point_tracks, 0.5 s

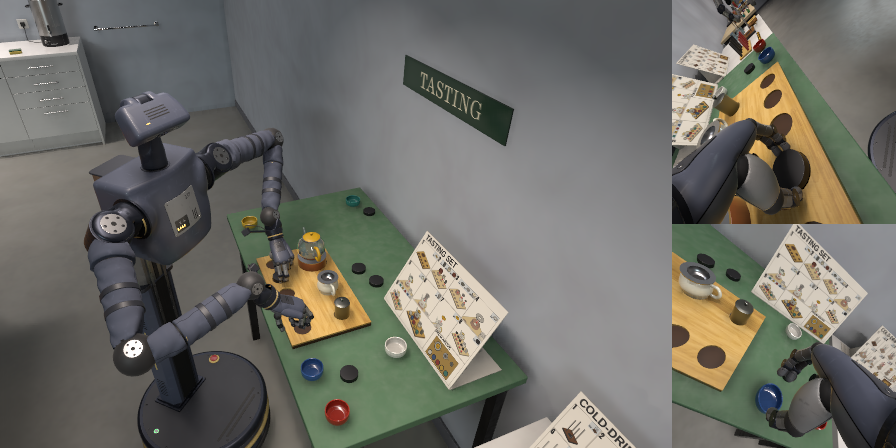R -126 295 1363, 0 82 57, 96 -17 24, 44, tips 15 17 124, 24 76 125, 6 76 125, -10 40 66, -21 39 59. L -211 190 1755, 0 83 56, -44 -51 74, 50, tips 15 -13 125, 24 -79 125, 6 -79 126, -10 -43 56, -22 -42 51. Base. Camera 1186, 0 -83 -56
0: (289.6, 293.9, 1.296)
1: (281.0, 326.8, 1.356)
2: (302.5, 322.0, 1.371)
3: (0.015, 0.017, 0.124)
4: (0.024, 0.076, 0.125)
5: (0.006, 0.076, 0.125)
6: (-0.010, 0.040, 0.066)
7: (-0.021, 0.039, 0.059)
10: (276.5, 248.2, 1.688)
11: (275.4, 268.2, 1.781)
12: (282.1, 279.2, 1.729)
13: (0.015, -0.013, 0.125)
14: (0.024, -0.079, 0.125)
15: (0.006, -0.079, 0.126)
16: (-0.010, -0.043, 0.056)
17: (-0.022, -0.042, 0.051)
base: (0.000, 0.000, 0.000)

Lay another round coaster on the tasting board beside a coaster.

0: (289.6, 293.9, 1.296)
1: (281.0, 326.7, 1.356)
2: (302.5, 321.9, 1.371)
10: (284.3, 240.2, 1.656)
11: (281.8, 259.5, 1.756)
12: (290.8, 273.6, 1.690)
13: (0.015, -0.003, 0.125)
14: (0.024, -0.090, 0.125)
15: (0.006, -0.091, 0.126)
16: (-0.010, -0.041, 0.060)
17: (-0.022, -0.041, 0.054)
